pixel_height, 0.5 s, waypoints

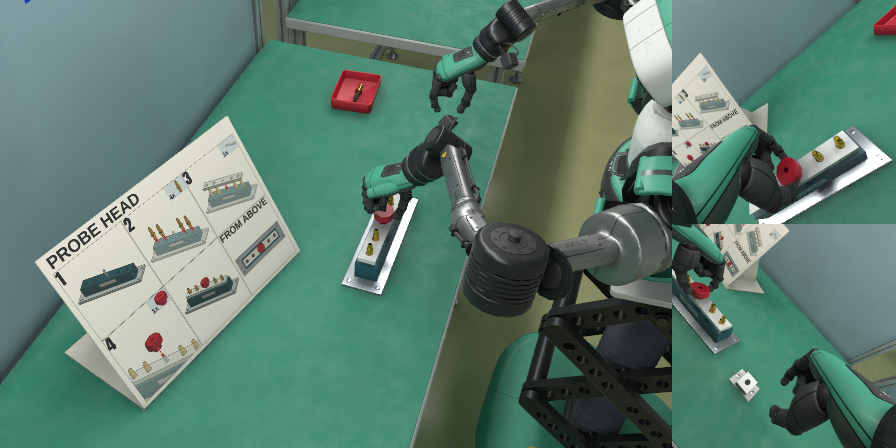R 239 893 1219, 0 100 0, -100 0 6, 19, tips 15 23 124, 15 71 126, 6 43 74, -10 41 66, -21 39 59. L 93 950 967, 0 100 0, 95 0 -33, 21, tips 16 -22 124, 16 -70 125, 6 -45 69, -10 -41 62, -22 -41 56. Base. Camera 1036, 0 71 70, 100 0 0

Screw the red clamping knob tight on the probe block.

R448106142500500500499t500500500i500499500m500500500r500500500l500500500 L383210086500500500481t489481498i510518497m500500500r500500500l500500500 B500500500
